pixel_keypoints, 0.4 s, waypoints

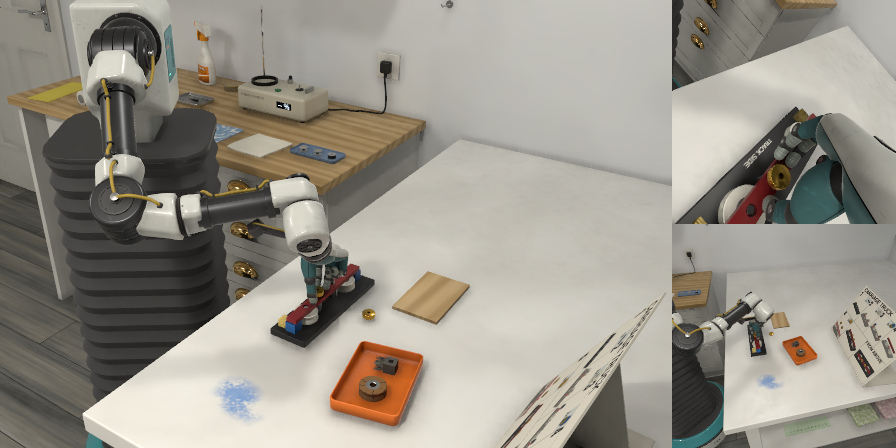R -36 130 1378, -1 88 47, 29 -45 84, 39, tips 15 20 124, 24 74 125, 6 74 125, -10 40 66, -22 39 60. Base. Camera 825, 1 -88 -47

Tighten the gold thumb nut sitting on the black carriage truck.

R480517499482611497479583502t500500500i500502500m500501500r500500500l500500500 B500500500
